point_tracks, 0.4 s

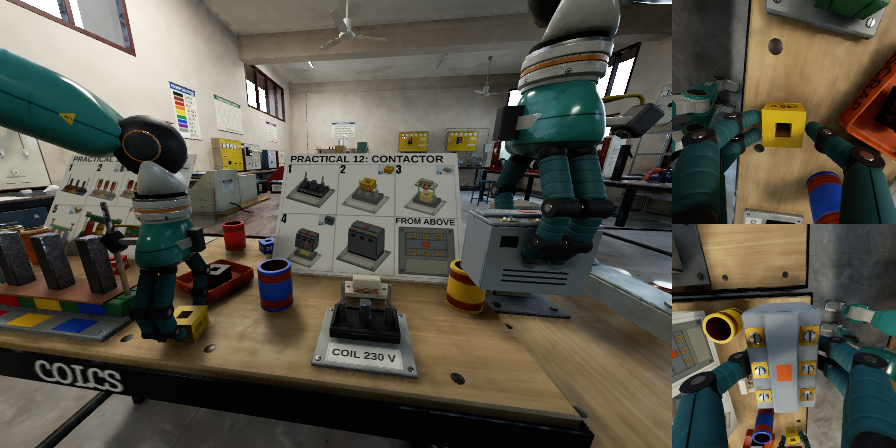R 208 14 256, 0 96 27, -14 26 -95, 51, tips 0 -34 145, 12 34 146, -12 34 146. L -222 134 341, 0 96 27, -1 -27 96, 49, tips 0 33 146, 12 -33 147, -12 -33 147. Base. Camera 250, 0 -96 -27
0: (548.6, 118.4, 0.224)
1: (504.1, 226.8, 0.290)
2: (546.0, 247.6, 0.222)
3: (0.000, -0.034, 0.145)
4: (0.012, 0.034, 0.146)
5: (-0.012, 0.034, 0.146)
10: (169.2, 236.5, 0.310)
11: (197.9, 299.9, 0.375)
12: (169.1, 330.1, 0.308)
13: (0.000, 0.033, 0.146)
14: (0.012, -0.033, 0.147)
15: (-0.012, -0.033, 0.147)
base: (0.000, 0.000, 0.000)

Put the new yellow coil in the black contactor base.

0: (548.8, 118.0, 0.224)
1: (507.6, 228.2, 0.283)
2: (540.8, 244.6, 0.229)
3: (0.000, -0.003, 0.135)
4: (0.012, 0.006, 0.138)
5: (-0.012, 0.006, 0.138)
10: (169.3, 238.0, 0.310)
11: (193.5, 305.8, 0.363)
12: (175.7, 324.7, 0.321)
13: (0.000, -0.002, 0.132)
14: (0.012, -0.007, 0.139)
15: (-0.012, -0.006, 0.139)
